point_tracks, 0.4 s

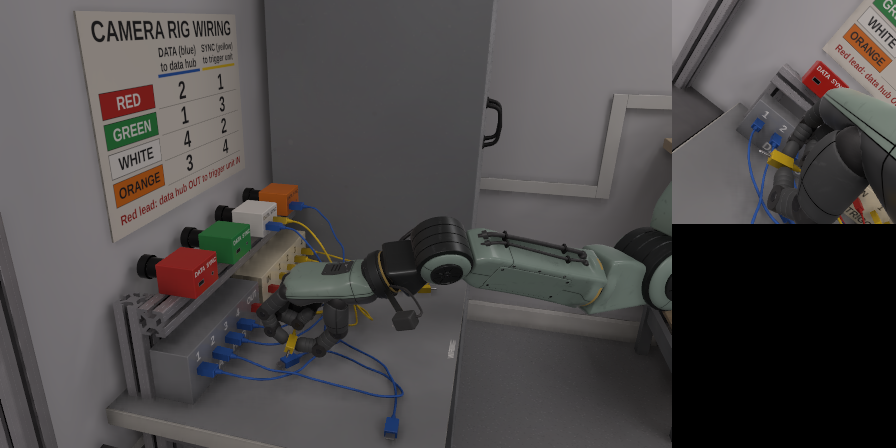R -67 175 763, -38 81 44, -90 -44 4, 1, tips 22 41 128, 24 70 130, 8 52 86, -13 49 77. Camera 512, 0 -93 -36
0: (318.8, 280.3, 0.710)
1: (295.2, 347.2, 0.762)
2: (282.2, 340.7, 0.763)
3: (0.022, 0.041, 0.128)
4: (0.024, 0.070, 0.130)
5: (0.008, 0.052, 0.086)
6: (-0.013, 0.049, 0.077)

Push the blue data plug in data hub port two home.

0: (311.2, 290.6, 0.705)
1: (284.9, 356.3, 0.757)
2: (272.6, 349.1, 0.758)
3: (0.022, 0.042, 0.128)
5: (0.008, 0.052, 0.087)
6: (-0.013, 0.048, 0.078)
